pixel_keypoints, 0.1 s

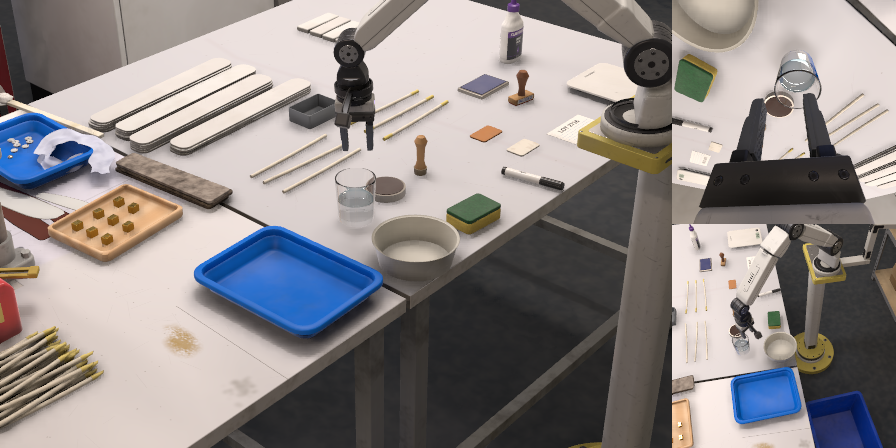R 40 -148 2058, 7 85 53, -99 1 11, 34. Camera 1160, -2 -85 -53

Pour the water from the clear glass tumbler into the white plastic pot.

R502303520521387522492391519
